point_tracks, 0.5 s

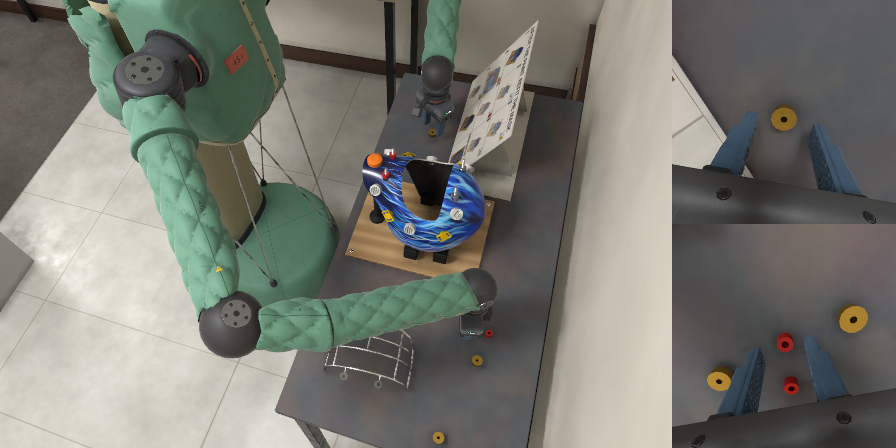R 310 243 1335, 10 52 85, 9 -85 51, 38. L 288 -289 1661, 10 52 85, -57 -67 48, 48. Base. Camera 2044, -10 -52 -85
0: (470.6, 305.3, 1.233)
1: (465.9, 337.0, 1.320)
2: (465.2, 314.0, 1.350)
10: (434.5, 96.3, 1.559)
11: (425.0, 118.7, 1.677)
12: (439.9, 132.2, 1.645)
base: (0.000, 0.000, 0.000)

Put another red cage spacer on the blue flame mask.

0: (469.8, 308.2, 1.253)
1: (465.2, 339.3, 1.340)
2: (464.6, 316.5, 1.369)
10: (434.6, 96.3, 1.560)
11: (425.1, 118.7, 1.677)
12: (440.0, 132.2, 1.645)
